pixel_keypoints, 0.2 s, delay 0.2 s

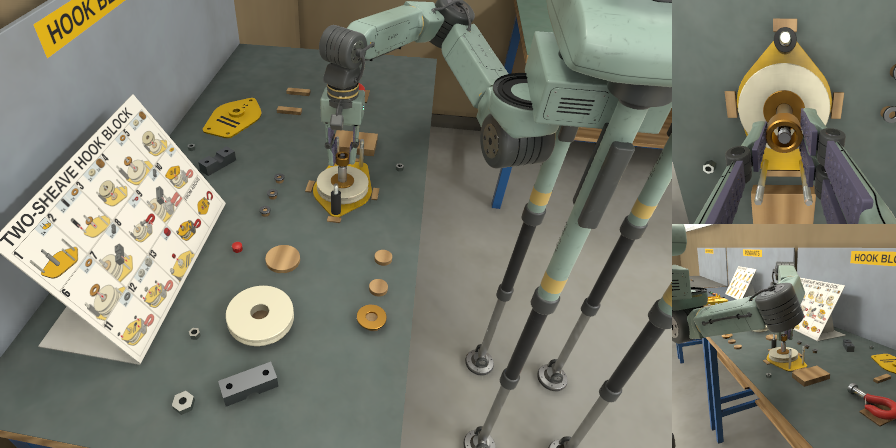R 15 -154 1126, 1 73 68, -98 -12 14, 30. Base. Camera 1603, 0 -73 -68

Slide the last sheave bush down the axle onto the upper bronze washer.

R506328504514400505498397503 B500500500
